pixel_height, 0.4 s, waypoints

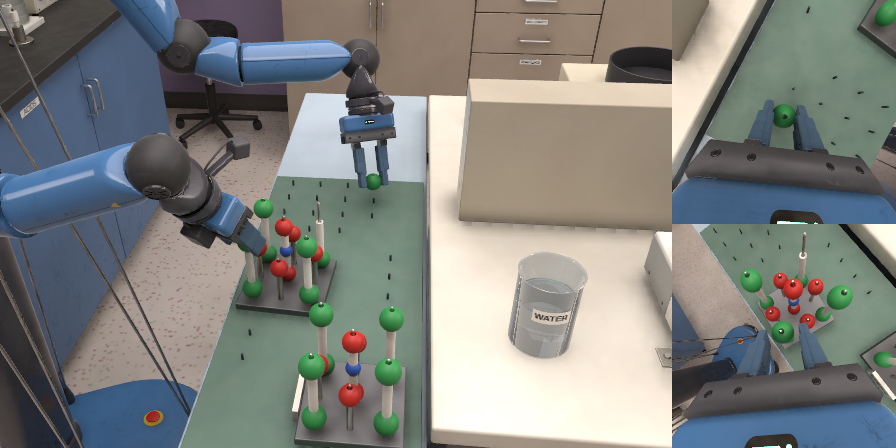R -146 574 799, 31 82 48, 84 0 -54, 41. L 59 650 1089, 11 88 -46, -98 1 -21, 30. Base. Camera 714, -1 57 82, 100 2 0

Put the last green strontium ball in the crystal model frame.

R222253149500500500500 L358170119500500500492 B500500500
